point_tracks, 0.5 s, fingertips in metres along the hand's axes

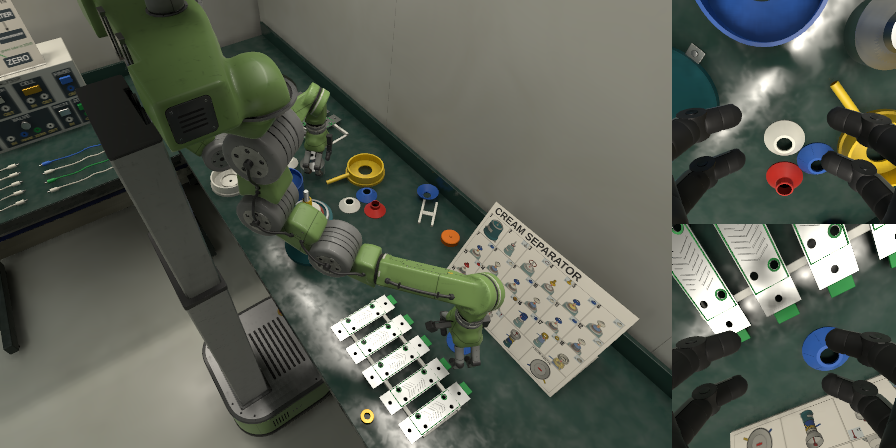R 290 299 1055, 2 64 77, -12 -76 64, 56, tips 19 -36 137, 18 36 136, -18 36 136, -18 -36 136. L -57 -193 1426, 2 64 77, 30 -74 61, 57, tips 18 36 137, 18 -37 137, -18 -37 137, -18 37 137. Base. Camera 1919, -2 -64 -77
0: (464.5, 322.8, 0.963)
1: (458.8, 360.7, 1.030)
2: (449.5, 331.2, 1.079)
3 thumb: (0.019, -0.036, 0.137)
4 index: (0.018, 0.036, 0.136)
5 middle: (-0.018, 0.036, 0.136)
6 ring: (-0.018, -0.036, 0.136)
10: (316.0, 135.6, 1.334)
11: (321.5, 157.0, 1.449)
12: (313.9, 172.3, 1.402)
13 thumb: (0.018, 0.036, 0.137)
14 index: (0.018, -0.037, 0.137)
15 middle: (-0.018, -0.037, 0.137)
16 ring: (-0.018, 0.037, 0.137)
base: (0.000, 0.000, 0.000)

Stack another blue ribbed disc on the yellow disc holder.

0: (469.8, 316.5, 1.020)
1: (466.7, 352.3, 1.088)
2: (453.0, 325.2, 1.136)
3 thumb: (0.019, -0.036, 0.136)
4 index: (0.018, 0.037, 0.136)
10: (322.1, 132.6, 1.373)
11: (325.0, 153.3, 1.489)
12: (322.2, 168.7, 1.441)
13 thumb: (0.018, 0.037, 0.137)
15 middle: (-0.018, -0.037, 0.136)
